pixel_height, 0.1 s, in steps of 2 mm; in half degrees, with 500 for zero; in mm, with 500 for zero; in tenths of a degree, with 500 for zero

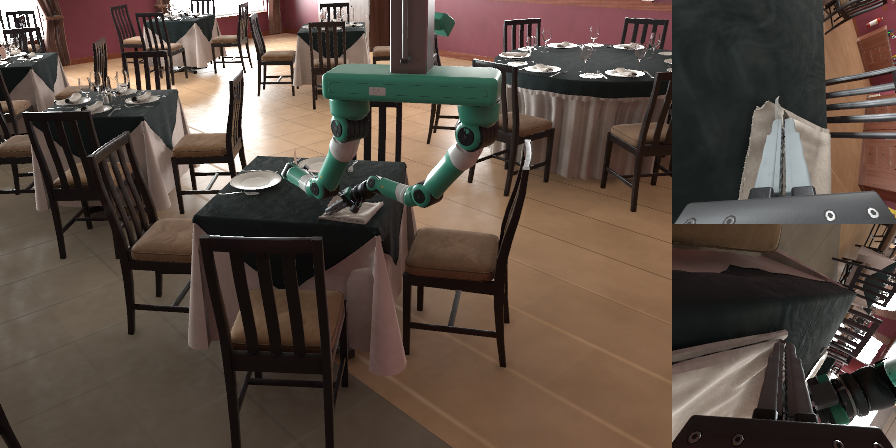R -62 976 2224, -74 57 36, -62 -79 -3, 2. L -30 975 2380, 72 58 38, 64 -77 -4, 2. Base. Camera 1757, -2 42 91, 100 4 0

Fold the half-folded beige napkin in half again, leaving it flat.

R326213385502501499499 L334197385498499499499 B500500500
